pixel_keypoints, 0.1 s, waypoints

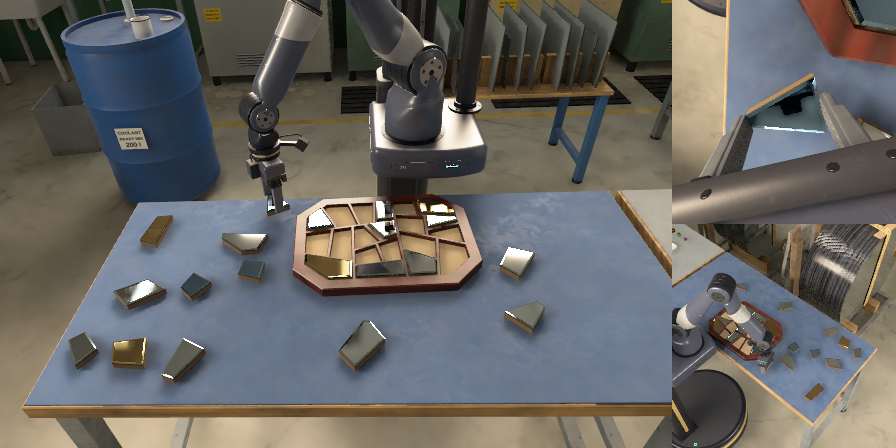R -150 -61 1163, 5 77 63, 44 55 -71, 68. Base. Camera 722, -5 -78 -63

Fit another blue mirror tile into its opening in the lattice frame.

R449376465446433463463456471 B500500500
